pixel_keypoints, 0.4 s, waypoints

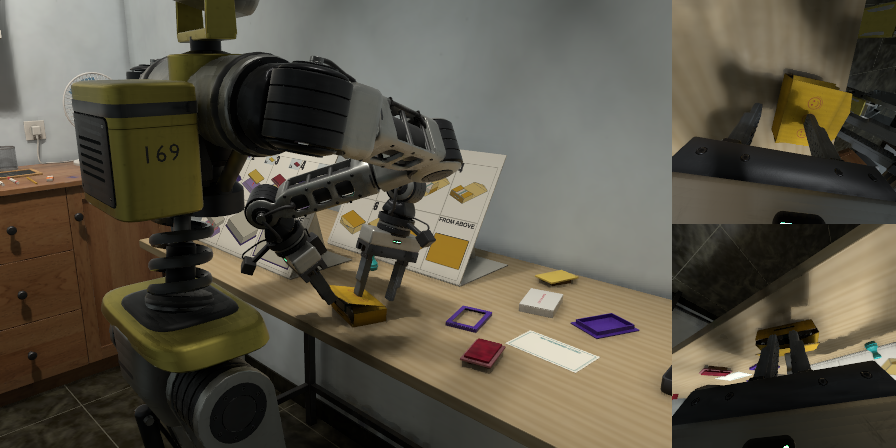R -17 129 1057, 49 76 43, -39 -24 89, 16. L 75 129 1098, -26 95 15, -88 -18 -44, 59. Base. Camera 461, -1 -96 -27

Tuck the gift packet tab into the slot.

R454527495488608494480598494 L554511500518596499556605501 B500500500
